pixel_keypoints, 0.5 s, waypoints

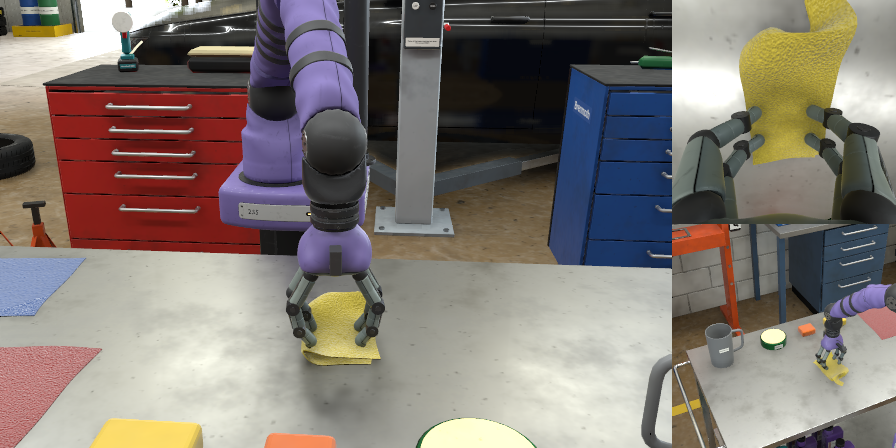R -1 138 852, 0 93 36, 100 -1 2, 49, tips 18 -32 147, 18 33 147, -18 32 147, -18 -32 146. Camera 1305, 0 -93 -36

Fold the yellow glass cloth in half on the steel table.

R498527514474651514521651514t500500500i500499500m500499501r500500500
